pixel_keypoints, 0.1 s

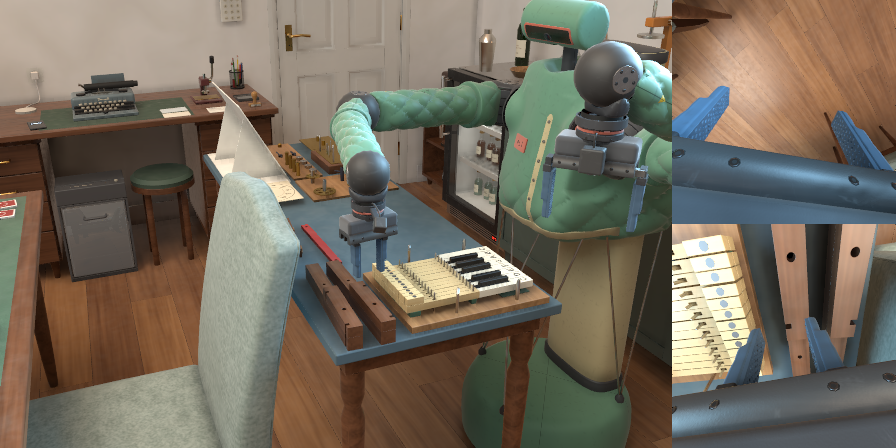R 68 91 1407, 3 92 40, -90 20 -39, 44. L 376 -13 1010, 2 92 39, 87 18 -46, 110. Camera 1557, -2 -92 -39

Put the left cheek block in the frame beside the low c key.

R526496498540571496512579500 L760369500
